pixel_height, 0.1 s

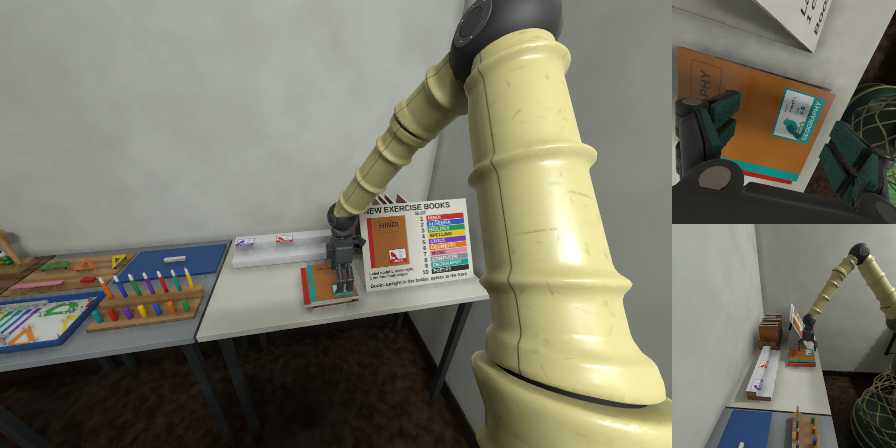R 18 537 621, 0 100 0, 18 0 -98, 101. Base. Head -29 28. Camera 606, 0 47 88, 100 0 0

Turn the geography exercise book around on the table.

R339277056500500500511 B500500500
